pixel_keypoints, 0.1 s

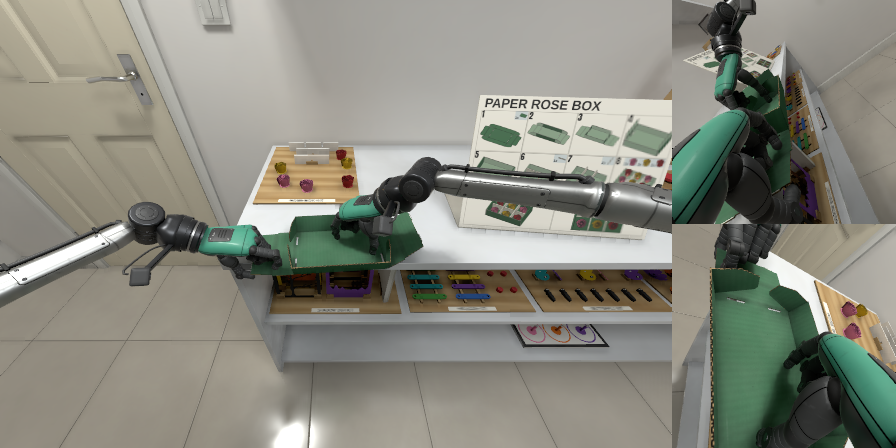R 39 40 546, 1 71 71, -86 -35 37, 52, tips 15 -1 124, 15 89 126, 6 44 68, -10 41 60, -21 40 54. L -149 101 506, 40 66 64, -91 35 22, 27, tips 15 -17 113, 16 -76 113, 6 -43 73, -10 -40 65, -21 -39 59. Base. Head 0 27. Camera 1192, 0 -74 -67

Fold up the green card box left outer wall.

R519470515529538515504521510t500504501i500502500m500500502r500500502l500500501 L395512495426570494442562498t500492498i501508497m500500497r500500497l500500498 B500500500 E500499
